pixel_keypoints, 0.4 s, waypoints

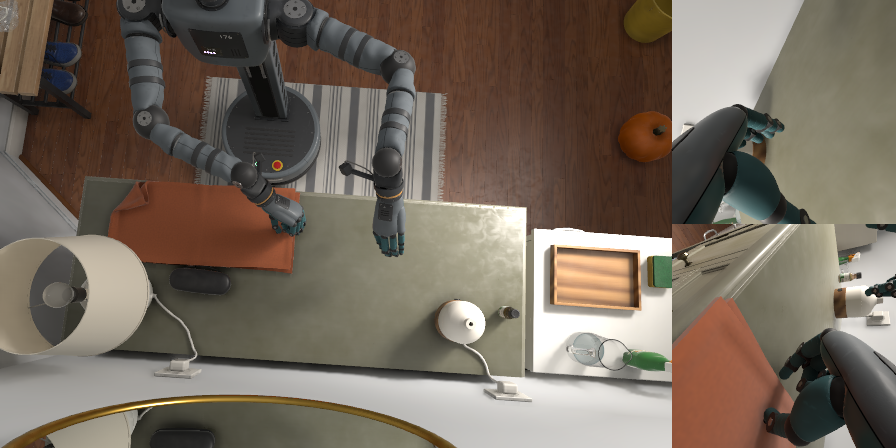R -127 17 1250, -8 68 73, 100 9 2, 21, tips 15 22 124, 16 72 125, 6 44 73, -10 40 65, -22 40 59. L 137 11 1159, 35 22 91, 25 -96 14, 96, tips 15 12 123, 21 -104 125, 4 -106 126, -13 -107 122, -28 -102 103. Camera 1259, 2 -14 -99

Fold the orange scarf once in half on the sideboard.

R450460500444507500456508500t501504500i500495499m500500501r501500501l501500501 L541488500559472500549539500t500500500i500499500m500500500l500500500
